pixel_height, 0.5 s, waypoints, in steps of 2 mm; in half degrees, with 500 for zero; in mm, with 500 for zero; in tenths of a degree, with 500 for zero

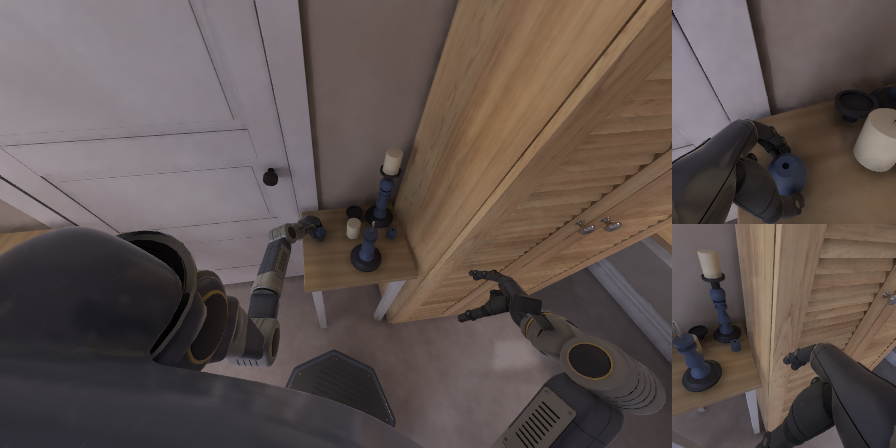R 309 512 175, -42 87 27, 54 0 84, 96, tips 15 -12 123, 23 106 124, 6 106 125, -10 40 66, -22 39 60. L -66 748 510, 49 87 7, 16 0 -99, 49, tips 15 -14 124, 24 -78 125, 6 -78 125, -10 -41 66, -21 -39 60. Base. Camera 1496, 0 80 60, 100 0 0

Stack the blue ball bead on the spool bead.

R469294492t500500500i500500500r500500500l500500500 L319232373500500500482t501481498i499509499m500507499r500500497l501500497 B500500500
